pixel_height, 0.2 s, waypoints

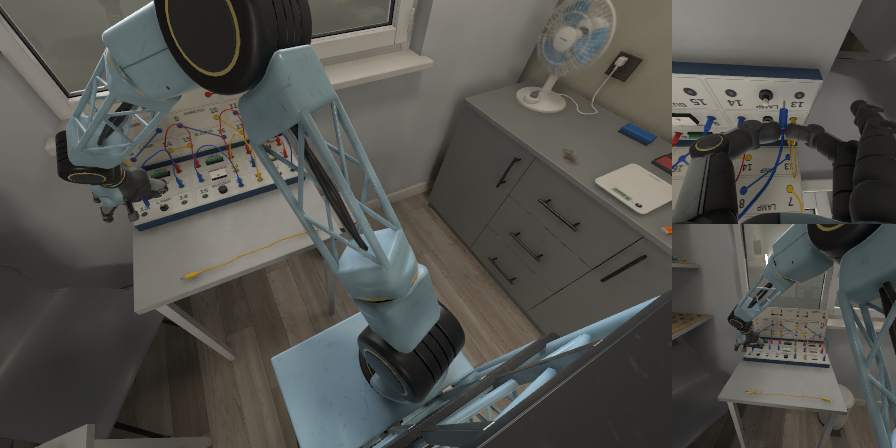R -552 591 538, -26 87 42, -89 -6 -44, 3, tips 0 -16 159, 30 95 176, 0 11 161, -30 104 172. Base. Camera 693, 0 80 60, 100 0 0

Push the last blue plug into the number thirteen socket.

R136197091514503506497t500509495i500499500m500486492r500498501 B500500500
